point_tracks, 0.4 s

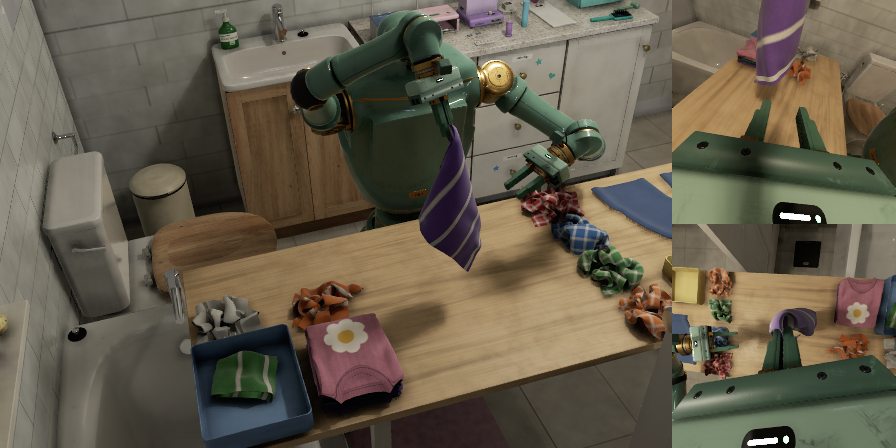R 236 -199 1467, 32 92 22, -84 38 -38, 2. L 434 -85 1678, -80 59 -3, -42 -53 73, 36. Base. Camera 1243, -7 -78 -62
0: (430.1, 74.2, 1.441)
1: (450.5, 127.4, 1.472)
2: (442.4, 130.9, 1.463)
10: (553.6, 158.7, 1.682)
11: (507.2, 182.3, 1.698)
12: (521.5, 193.9, 1.657)
base: (0.000, 0.000, 0.000)

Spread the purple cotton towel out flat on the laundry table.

0: (431.7, 76.0, 1.432)
1: (455.8, 126.9, 1.469)
2: (446.2, 131.4, 1.467)
10: (553.7, 158.7, 1.682)
11: (507.3, 182.3, 1.698)
12: (521.6, 193.8, 1.657)
